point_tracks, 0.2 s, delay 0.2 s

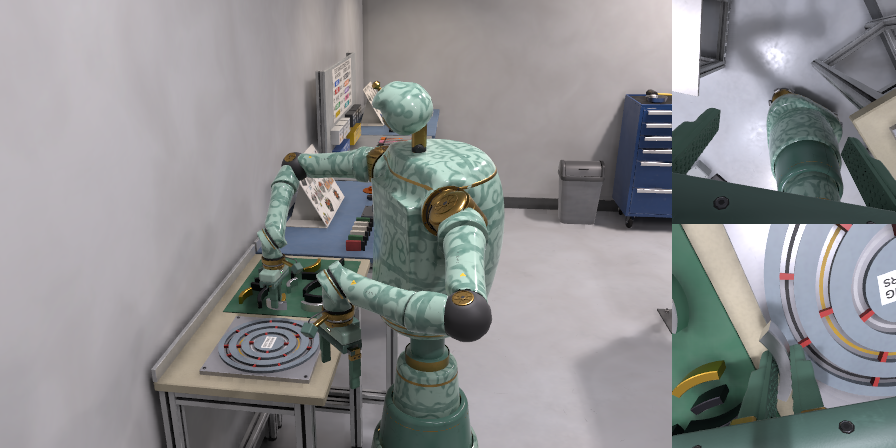R -179 236 1888, 2 93 36, -31 35 -89, 13. L 9 318 1377, 3 94 35, -51 -28 81, 110. Base. Camera 1804, -3 -94 -35
0: (272.9, 265.2, 1.846)
1: (277.4, 299.1, 1.903)
2: (273.1, 304.0, 1.874)
10: (337.4, 319.6, 1.336)
11: (324.1, 354.6, 1.430)
12: (355.0, 382.5, 1.325)
base: (0.000, 0.000, 0.000)

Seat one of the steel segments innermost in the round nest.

0: (273.4, 279.0, 1.757)
1: (275.5, 315.3, 1.808)
2: (276.3, 318.6, 1.790)
10: (337.5, 319.8, 1.335)
11: (324.1, 354.6, 1.430)
12: (355.0, 382.7, 1.325)
